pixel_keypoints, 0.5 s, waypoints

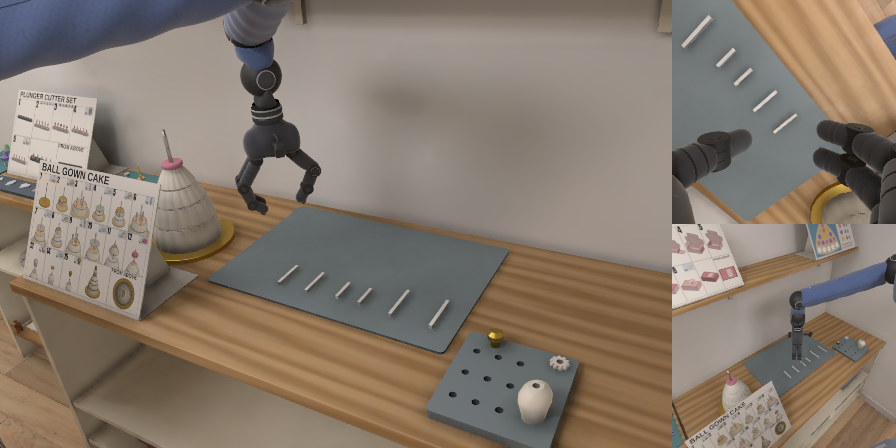R -113 -47 1253, 10 87 48, -96 20 -17, 60, tips 0 -42 167, 15 41 169, -15 40 169. Base. Camera 788, -10 -87 -49

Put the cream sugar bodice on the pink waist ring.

R508442398534527392495528414t500501500i500500500m500500500 B500500500
